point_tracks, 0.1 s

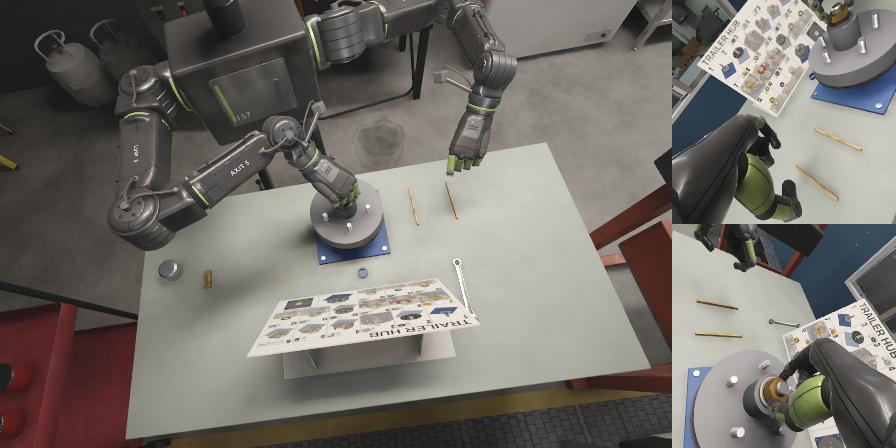R 17 -68 816, 13 39 91, 85 42 -30, 15, tips 16 26 124, 16 68 126, 7 44 66, -9 40 58, -21 40 53. L 292 -152 848, 12 40 91, 39 -86 32, 27, tips 16 -18 107, 16 -76 108, 7 -43 74, -10 -40 66, -21 -39 60. Base. Camera 1761, -11 -40 -91
0: (335.8, 167.5, 0.706)
1: (336.0, 191.5, 0.821)
2: (348.6, 197.4, 0.811)
3: (0.016, 0.026, 0.124)
4: (0.016, 0.068, 0.126)
5: (0.007, 0.044, 0.066)
6: (-0.009, 0.040, 0.058)
7: (-0.021, 0.040, 0.053)
10: (464.2, 130.4, 0.739)
11: (456.0, 153.9, 0.856)
12: (450.7, 169.3, 0.841)
13: (0.016, -0.018, 0.107)
14: (0.016, -0.076, 0.108)
15: (0.007, -0.043, 0.074)
16: (-0.010, -0.040, 0.066)
17: (-0.021, -0.039, 0.060)
base: (0.000, 0.000, 0.000)

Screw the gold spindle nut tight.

0: (336.0, 167.2, 0.705)
1: (339.9, 191.3, 0.819)
2: (345.0, 197.0, 0.811)
3: (0.016, 0.033, 0.123)
4: (0.017, 0.058, 0.124)
5: (0.007, 0.044, 0.065)
6: (-0.009, 0.041, 0.058)
7: (-0.021, 0.040, 0.052)
10: (464.3, 130.2, 0.739)
11: (456.1, 153.7, 0.856)
12: (450.7, 169.3, 0.840)
13: (0.016, -0.017, 0.107)
14: (0.016, -0.077, 0.108)
15: (0.007, -0.044, 0.073)
17: (-0.021, -0.040, 0.060)
